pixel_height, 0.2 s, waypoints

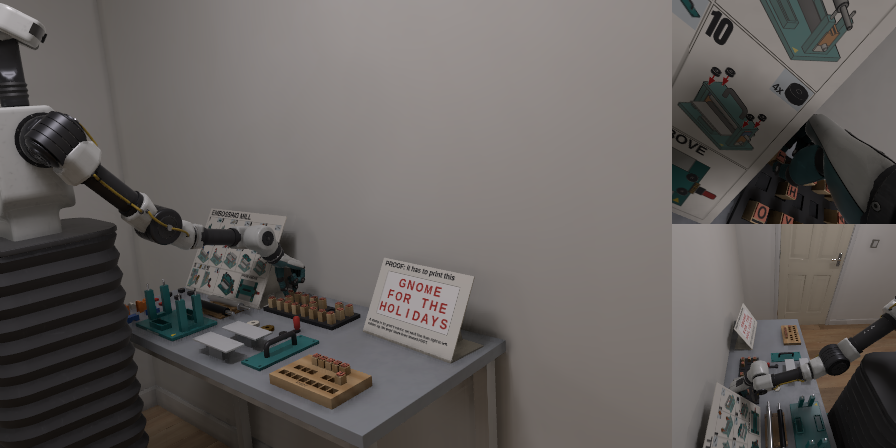R -190 554 1760, 0 100 0, 70 0 72, 5, tips 15 33 125, 15 63 126, 6 44 74, -10 40 66, -21 39 59. Base. Camera 595, -2 20 98, 100 8 0

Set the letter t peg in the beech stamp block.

R289290040500500500495t502516494i503484494m500500497r500500497l501500497 B500500500
